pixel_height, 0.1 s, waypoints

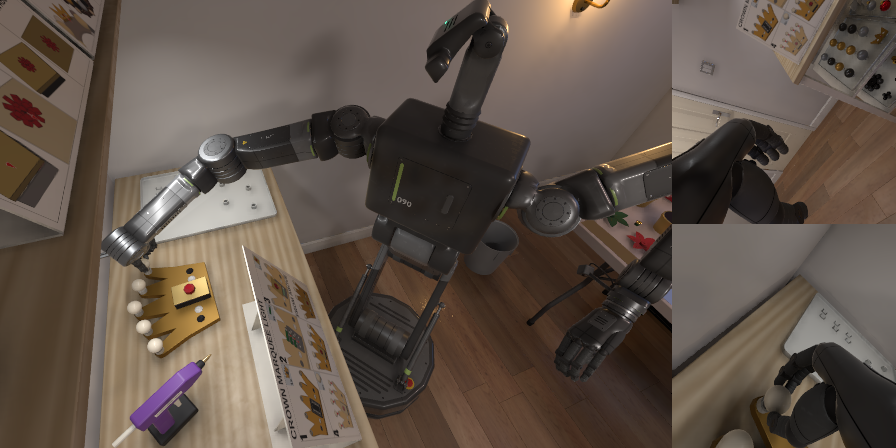R -509 832 551, 0 100 0, -46 0 89, 27, tips 14 25 124, 24 68 125, 7 67 125, -10 41 57, -21 41 52. L 566 734 258, 4 89 -45, 94 11 32, 60, tips 15 -9 124, 21 -84 125, 4 -84 125, -12 -85 122, -27 -84 111. Base. Camera 896, 4 75 66, 100 -5 0

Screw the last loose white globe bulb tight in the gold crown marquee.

R142262065501510500486t502517496i499493498m500492497r500500500l500500499 L574361162500500500500t500500500i500500500m500500500r500498500l499497498 B500500500
